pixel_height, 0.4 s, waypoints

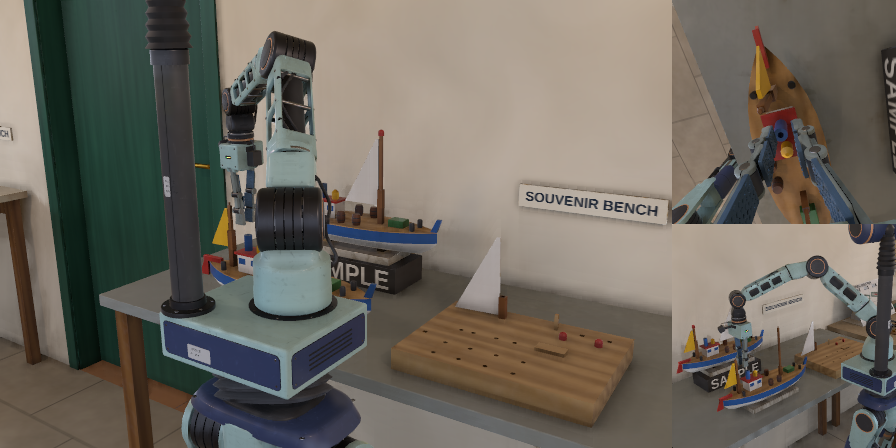R -232 422 1650, 0 100 0, 57 0 82, 22. Base. Camera 609, 0 26 97, 100 1 0

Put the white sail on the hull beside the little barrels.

R283211199500501501500 B500500500
